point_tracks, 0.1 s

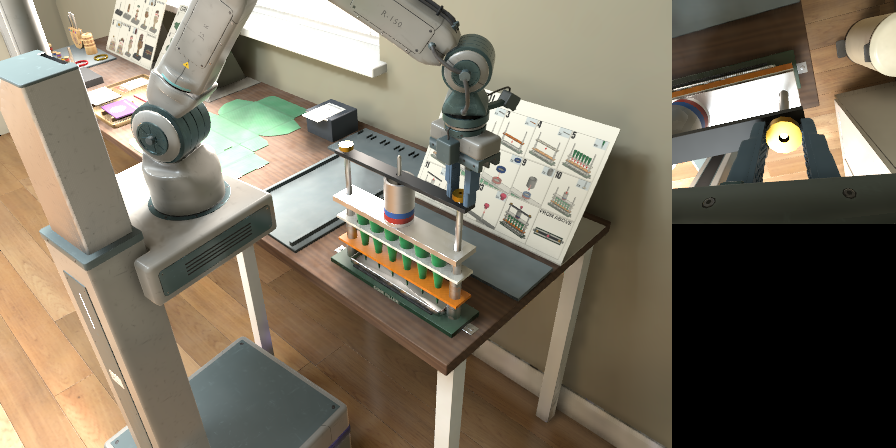R 208 -50 981, 7 81 58, 56 45 -70, 28. Base. Camera 832, -7 -81 -58
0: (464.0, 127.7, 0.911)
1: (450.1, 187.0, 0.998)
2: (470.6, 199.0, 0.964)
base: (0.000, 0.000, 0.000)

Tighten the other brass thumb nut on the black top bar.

0: (463.6, 127.4, 0.912)
1: (458.1, 189.5, 0.990)
2: (461.8, 195.8, 0.974)
